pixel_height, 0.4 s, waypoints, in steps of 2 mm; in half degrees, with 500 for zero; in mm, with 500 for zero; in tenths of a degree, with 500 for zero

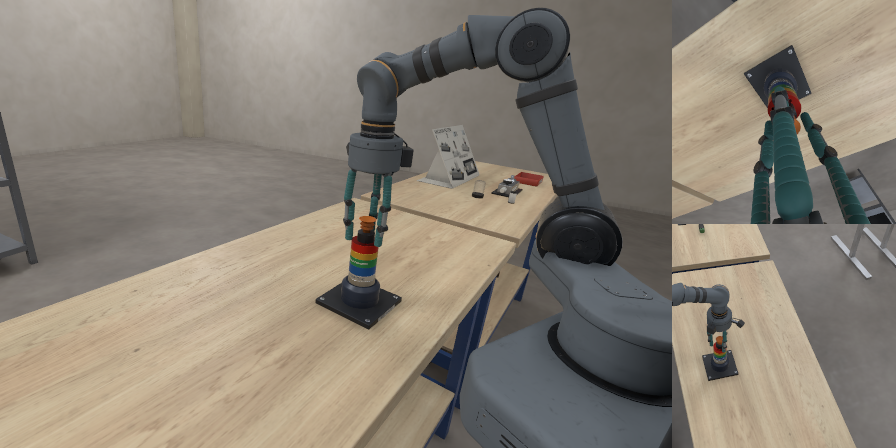R 83 294 713, 0 100 1, -37 1 -93, 56. Base. Camera 1323, 2 36 93, 100 -7 0

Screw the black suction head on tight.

R369201548500499501544 B500501500
